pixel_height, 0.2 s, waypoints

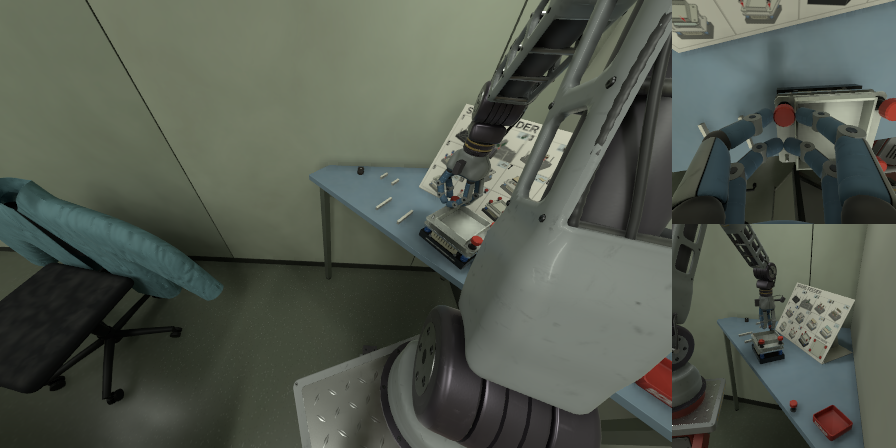R 328 412 486, 0 100 0, 53 0 -85, 23, tips 19 -19 147, 18 21 147, -18 7 143, -18 -9 143. Base. Camera 527, 0 73 69, 100 0 0

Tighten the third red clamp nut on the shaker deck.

R454200115500443500506t500496500i500504500m500507501r500494501 B500500500
